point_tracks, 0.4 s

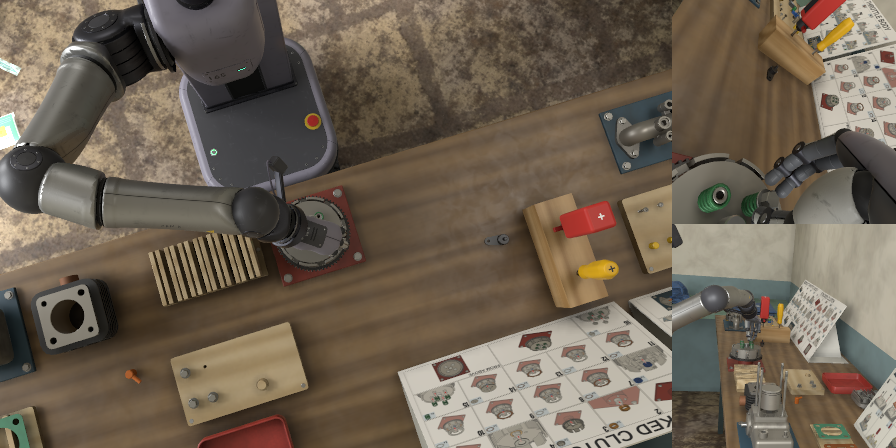R -19 20 1008, -1 11 99, 96 29 -2, 17, tips 12 25 104, 20 54 105, 5 55 106, -9 34 55. Base. Camera 1122, 0 -11 -99
0: (323.0, 227.2, 0.889)
1: (313.2, 231.5, 1.008)
2: (334.4, 237.9, 1.007)
3: (0.012, 0.025, 0.104)
4: (0.020, 0.054, 0.105)
5: (0.005, 0.055, 0.106)
6: (-0.009, 0.034, 0.055)
base: (0.000, 0.000, 0.000)

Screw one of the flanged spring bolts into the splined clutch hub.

0: (322.6, 228.6, 0.889)
1: (315.0, 243.3, 1.007)
2: (332.2, 229.6, 1.010)
4: (0.020, 0.053, 0.105)
6: (-0.008, 0.034, 0.055)
